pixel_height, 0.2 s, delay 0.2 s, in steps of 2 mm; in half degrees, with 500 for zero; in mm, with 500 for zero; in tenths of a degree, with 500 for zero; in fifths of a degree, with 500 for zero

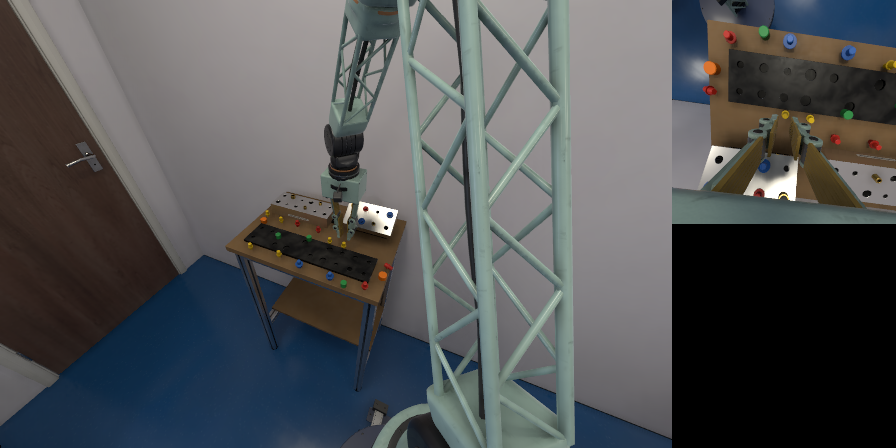R 32 566 653, 4 100 5, -92 2 40, 24. Base. Head -21 39. Camera 1523, 0 63 78, 100 0 0

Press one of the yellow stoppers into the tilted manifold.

R343235471494500504500 E500500
